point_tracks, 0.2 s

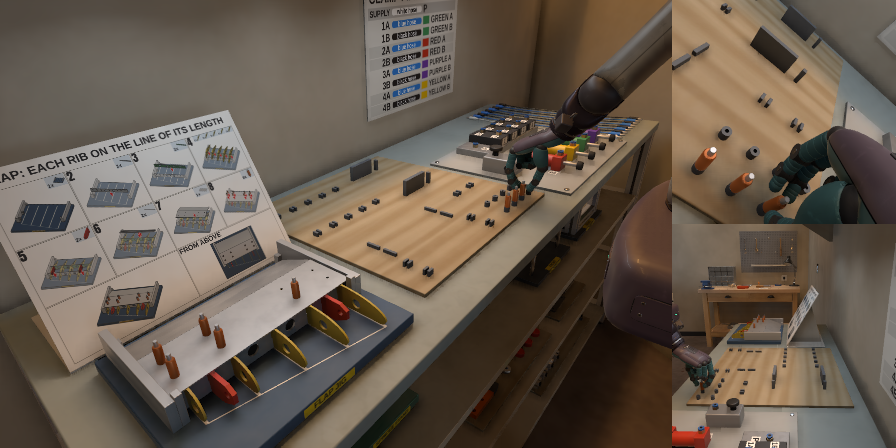R 420 -88 984, 6 89 45, -73 -27 63, 14, tips 15 33 124, 23 63 125, 6 61 125, -10 40 65, -21 39 59. Base. Camera 444, -7 -89 -46
0: (530.4, 131.0, 0.930)
1: (530.7, 185.4, 0.974)
2: (515.5, 182.2, 0.995)
3: (0.015, 0.033, 0.124)
4: (0.023, 0.063, 0.125)
5: (0.006, 0.061, 0.125)
6: (-0.010, 0.040, 0.065)
7: (-0.021, 0.039, 0.059)
base: (0.000, 0.000, 0.000)

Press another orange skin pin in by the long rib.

0: (530.4, 131.0, 0.930)
1: (529.6, 185.2, 0.975)
2: (516.5, 182.4, 0.994)
3: (0.015, 0.035, 0.124)
4: (0.023, 0.059, 0.125)
5: (0.006, 0.057, 0.125)
6: (-0.010, 0.041, 0.066)
7: (-0.022, 0.039, 0.060)
